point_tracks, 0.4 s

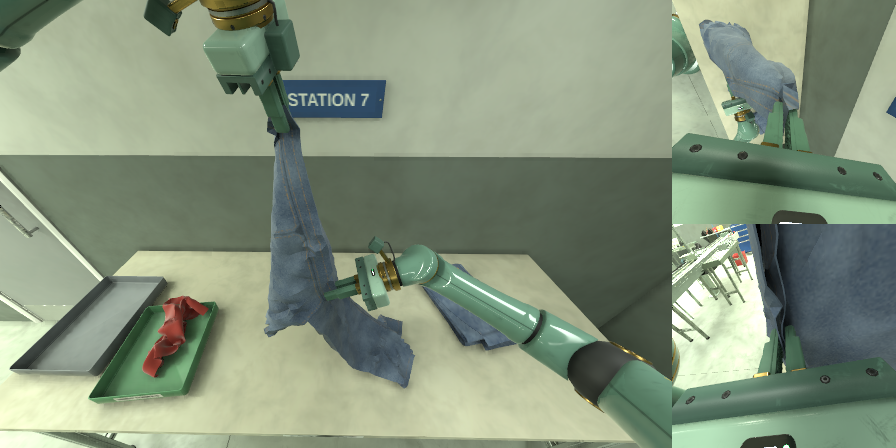R -13 154 505, -94 32 15, -7 -60 80, 6. L -80 -154 335, 11 48 87, 25 -86 44, 5. Base. Head 0 37. Camera 1692, 0 -80 -60
0: (380.7, 276.5, 0.487)
1: (329.5, 296.4, 0.495)
2: (328.9, 286.6, 0.515)
10: (244.3, 16.9, 0.230)
11: (284.6, 114.2, 0.340)
12: (278.7, 125.3, 0.329)
base: (0.000, 0.000, 0.000)
head: (0.001, 0.649)

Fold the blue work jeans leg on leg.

0: (383.9, 274.5, 0.477)
1: (332.1, 294.8, 0.489)
2: (331.5, 284.5, 0.510)
10: (238.7, 7.2, 0.225)
11: (281.4, 108.4, 0.336)
12: (275.0, 120.3, 0.324)
head: (0.000, 0.651)
